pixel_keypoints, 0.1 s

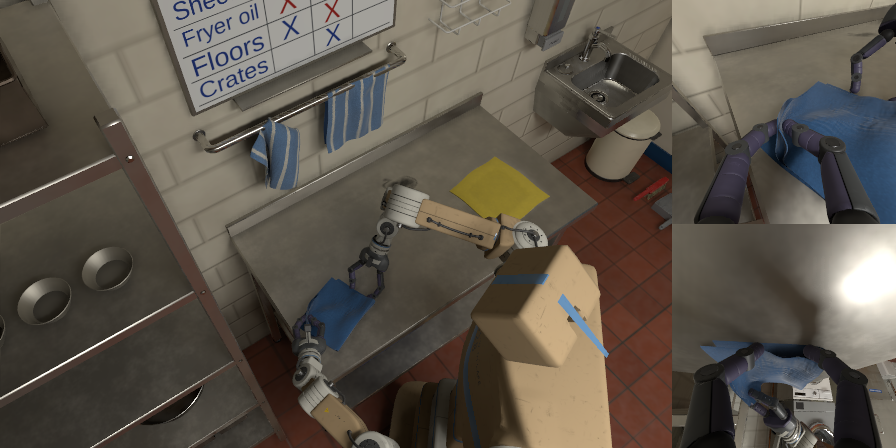R 78 201 1558, -31 85 42, 81 47 -35, 46, tips 0 -32 146, 0 31 147. L -80 275 1482, -7 -49 87, 100 -9 2, 0, tips 0 6 146, 0 -9 149. Camera 2299, -3 -56 -83

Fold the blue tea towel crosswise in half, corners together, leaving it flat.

R538550502515589503534607501t500499501i500507501 L472684506474641506467642506t500470481i500544468
